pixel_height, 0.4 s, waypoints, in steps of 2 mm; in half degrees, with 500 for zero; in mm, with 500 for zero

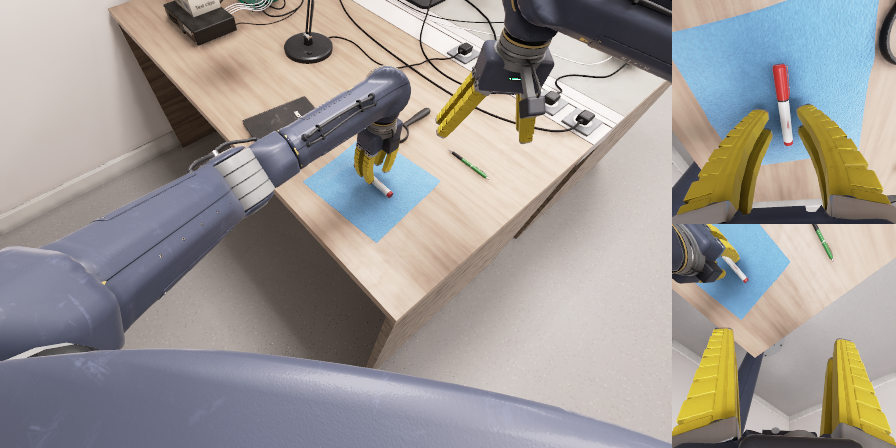R 256 440 463, 0 100 0, 100 0 -10, 110. L 95 677 578, 0 100 0, 77 0 63, 35. Camera 1470, 0 85 53, 100 0 0

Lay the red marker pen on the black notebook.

R480132515 L373181376500500500499
